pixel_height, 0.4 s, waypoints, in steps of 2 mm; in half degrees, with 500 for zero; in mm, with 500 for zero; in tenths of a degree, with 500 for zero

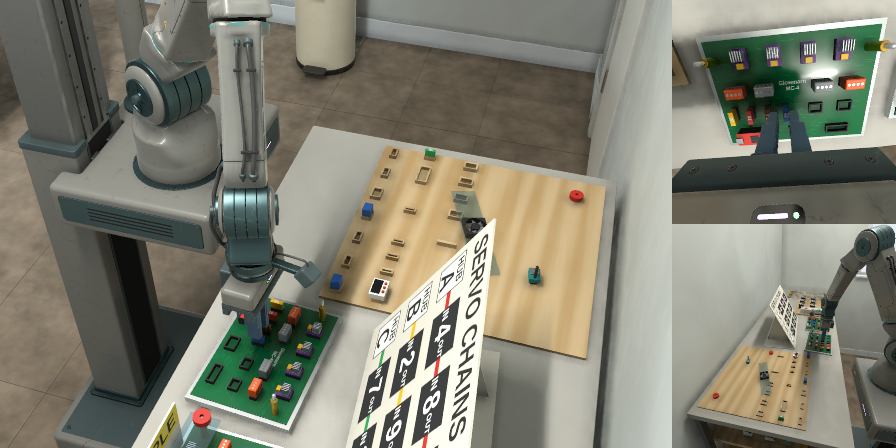R -111 929 805, 0 100 0, -35 0 -94, 13. Base. Camera 1835, 0 67 74, 100 0 0

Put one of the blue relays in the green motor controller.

R286285472500498500520 B500500500
